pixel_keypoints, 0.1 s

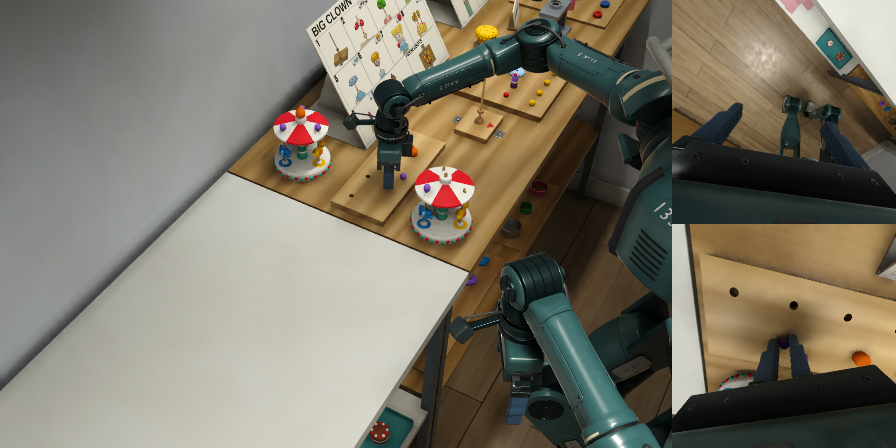R 111 -93 1831, 1 71 71, 10 -70 70, 16. L 242 218 1219, 1 71 71, 4 -71 71, 110. Base. Camera 1261, -1 -71 -71

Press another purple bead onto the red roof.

R553366500551437503552428497 B500500500
